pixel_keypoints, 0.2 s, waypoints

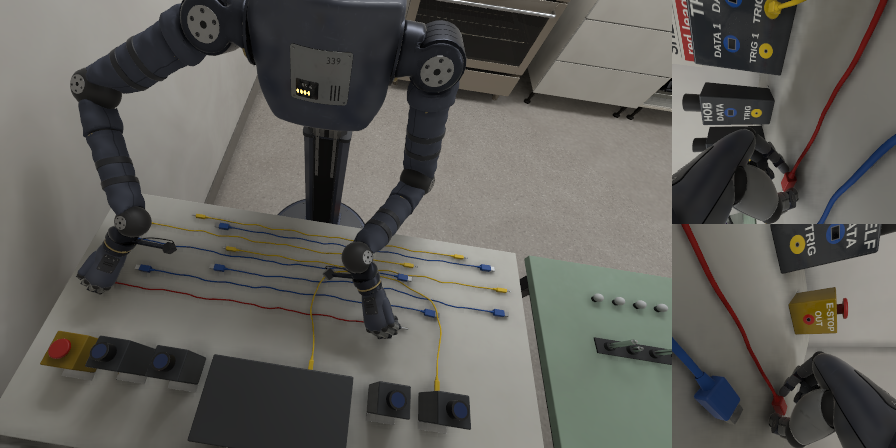R -609 144 831, -69 27 67, -14 86 -49, 12, tips 14 28 124, 15 66 126, 7 44 74, -10 40 66, -21 39 59. L 137 261 826, 58 47 66, 13 -86 49, 9, tips 14 -29 124, 15 -64 125, 6 -43 75, -10 -41 66, -21 -39 60. Base. Camera 850, 7 -48 -87

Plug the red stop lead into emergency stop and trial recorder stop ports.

R277570502270575500264588505t501505500i501495500m500500500r500500500l500500500 L528629501552643499551656504t501496500i500503500m500500500l500500500 B500500500
